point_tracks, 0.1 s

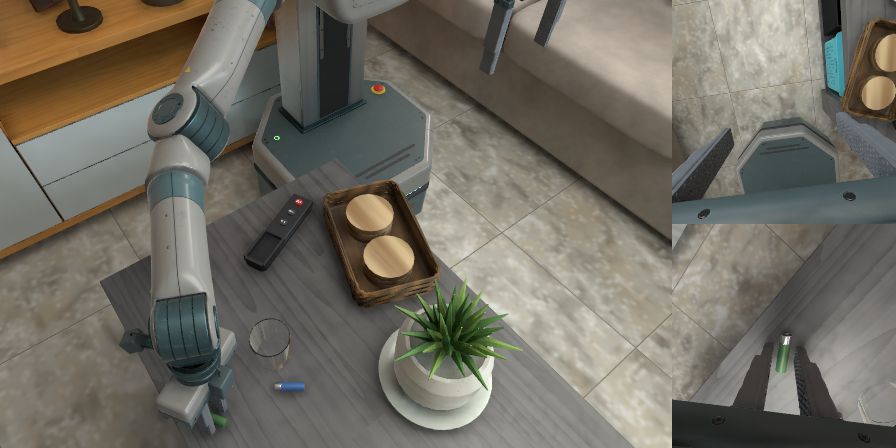R -194 301 801, -5 68 73, 35 -67 65, 26. L 307 -295 868, -1 61 79, -80 47 -37, 128. Camera 836, 1 -61 -79
0: (200.6, 379.3, 0.713)
1: (204.0, 428.3, 0.785)
2: (218.9, 401.2, 0.816)
10: (538.2, -19.6, 0.773)
11: (484.9, 65.1, 0.840)
12: (543.2, 35.5, 0.895)

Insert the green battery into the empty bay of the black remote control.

0: (200.8, 379.5, 0.714)
1: (204.2, 428.5, 0.786)
2: (219.1, 401.4, 0.816)
10: (538.3, -19.5, 0.773)
11: (485.0, 65.2, 0.840)
12: (543.3, 35.6, 0.895)
